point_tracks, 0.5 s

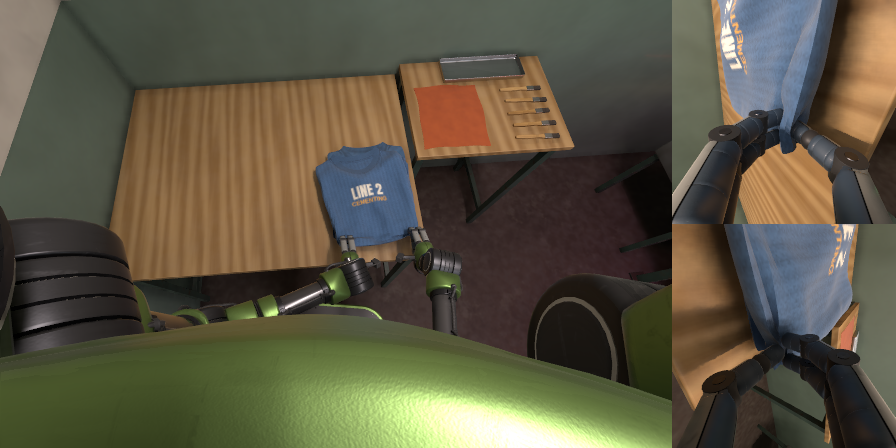R 246 31 968, -7 -56 82, -6 -82 -57, 0, tips 0 -8 145, 12 6 147, -12 5 147. L 32 58 950, -8 -56 82, 5 82 57, 2, tips 0 12 147, 12 -6 147, -12 -7 147. Base. Camera 980, 0 -35 -94
0: (424.4, 257.8, 0.869)
1: (412.3, 235.4, 0.973)
2: (412.8, 230.4, 0.962)
3: (0.000, -0.008, 0.145)
4: (0.012, 0.006, 0.147)
5: (-0.012, 0.005, 0.147)
10: (349.8, 268.0, 0.851)
11: (345.5, 244.4, 0.956)
12: (345.3, 238.9, 0.944)
13: (0.000, 0.012, 0.147)
14: (0.012, -0.006, 0.147)
15: (-0.012, -0.007, 0.147)
base: (0.000, 0.000, 0.000)

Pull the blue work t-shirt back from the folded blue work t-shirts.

0: (424.0, 254.3, 0.872)
1: (411.9, 232.4, 0.976)
2: (412.5, 227.2, 0.965)
3: (0.000, 0.019, 0.130)
4: (0.012, -0.016, 0.136)
5: (-0.012, -0.016, 0.136)
10: (349.2, 263.3, 0.859)
11: (345.0, 240.1, 0.964)
12: (344.8, 235.1, 0.953)
13: (0.000, -0.019, 0.129)
14: (0.012, 0.018, 0.135)
15: (-0.012, 0.015, 0.135)
